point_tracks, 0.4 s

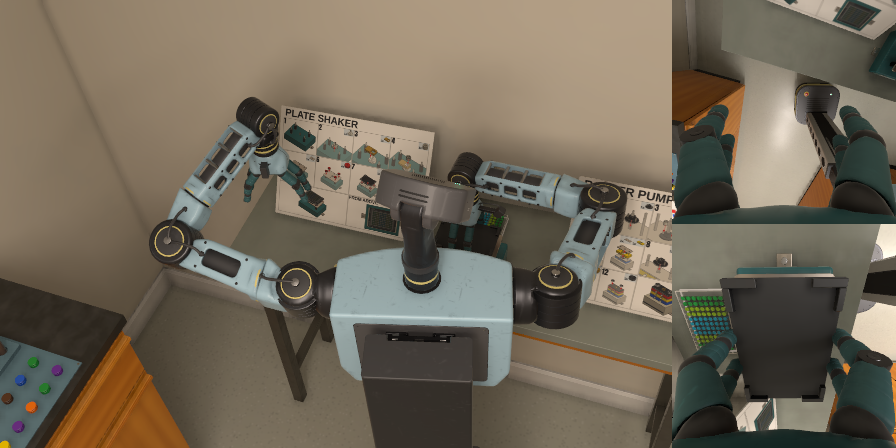R 316 30 1965, 13 66 74, -38 72 -58, 96, tips 19 -55 132, 19 57 132, -19 57 132, -19 -55 132. L -132 -73 1819, 12 66 75, 98 1 -17, 112, tips 19 66 131, 19 -66 131, -19 -66 131, -19 66 131. Base. Camera 1638, -12 -65 -75
0: (465.3, 201.8, 1.876)
1: (472.3, 218.2, 1.998)
2: (458.7, 253.2, 1.932)
3: (0.019, -0.055, 0.132)
4: (0.019, 0.057, 0.132)
5: (-0.019, 0.057, 0.132)
6: (-0.019, -0.055, 0.132)
10: (266.0, 151.9, 1.730)
11: (304.8, 190.5, 1.808)
12: (247.6, 190.4, 1.830)
13: (0.019, 0.066, 0.131)
14: (0.019, -0.066, 0.131)
15: (-0.019, -0.066, 0.131)
16: (-0.019, 0.066, 0.131)
base: (0.000, 0.000, 0.000)

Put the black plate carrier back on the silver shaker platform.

0: (465.2, 202.5, 1.879)
1: (471.5, 220.6, 1.998)
2: (459.4, 251.9, 1.938)
3: (0.019, -0.054, 0.132)
4: (0.019, 0.058, 0.132)
5: (-0.019, 0.058, 0.132)
6: (-0.019, -0.054, 0.132)
10: (266.2, 151.7, 1.730)
11: (304.9, 190.4, 1.808)
12: (247.8, 190.3, 1.831)
